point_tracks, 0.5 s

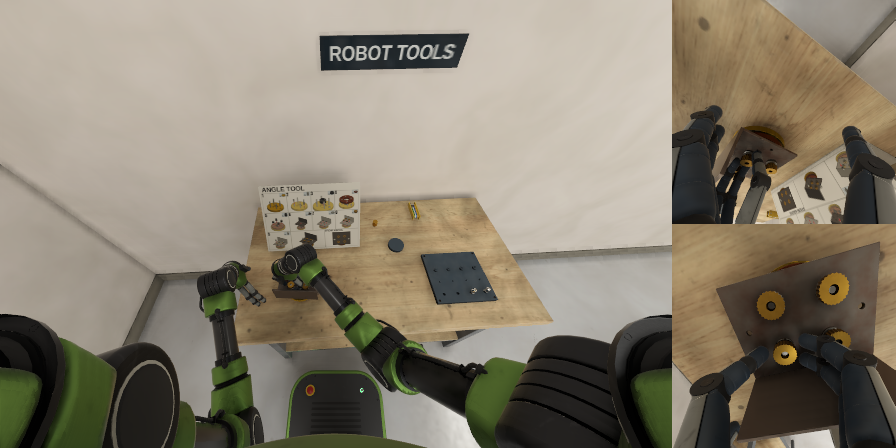R -173 229 855, 0 62 78, 98 15 -12, 32, tips 0 -25 146, 12 24 147, -12 24 146. L -305 223 830, 22 49 84, -50 -68 53, 126, tips 0 75 145, 12 -74 147, -12 -74 147. Base. Head 0 52. Camera 887, 0 -62 -78
0: (283.8, 268.7, 0.760)
1: (283.0, 281.9, 0.858)
2: (296.1, 284.4, 0.851)
3: (0.000, -0.025, 0.146)
4: (0.012, 0.024, 0.147)
5: (-0.012, 0.024, 0.146)
10: (232.9, 273.4, 0.729)
11: (246.8, 267.8, 0.869)
12: (258.9, 300.3, 0.791)
13: (0.000, 0.075, 0.145)
14: (0.012, -0.074, 0.147)
15: (-0.012, -0.074, 0.147)
base: (0.000, 0.000, 0.000)
head: (0.001, 0.901)

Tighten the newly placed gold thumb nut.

0: (283.5, 268.7, 0.760)
1: (282.3, 285.6, 0.848)
2: (295.9, 281.1, 0.859)
3: (0.000, -0.025, 0.145)
10: (232.9, 273.3, 0.729)
11: (246.8, 267.7, 0.869)
12: (258.9, 300.3, 0.791)
head: (-0.001, 0.901)
